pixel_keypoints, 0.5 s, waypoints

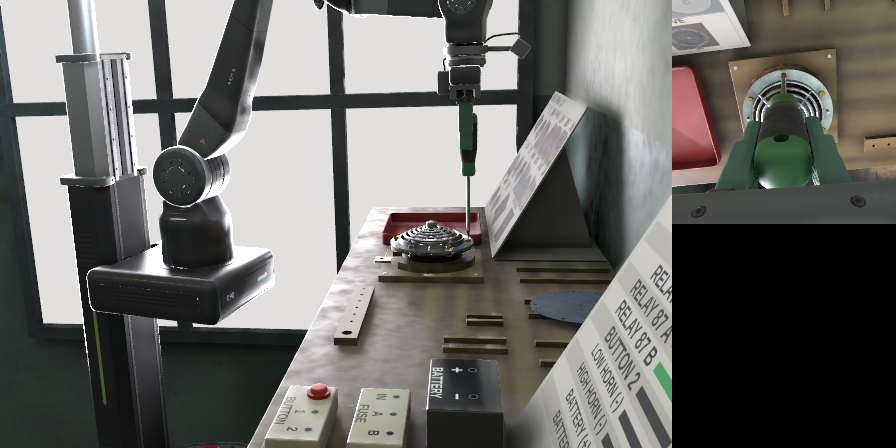R 213 -137 1229, 4 97 23, -19 24 -95, 31. Base. Camera 378, -4 -97 -23

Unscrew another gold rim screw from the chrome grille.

R630265500629373496630378504 B500500500
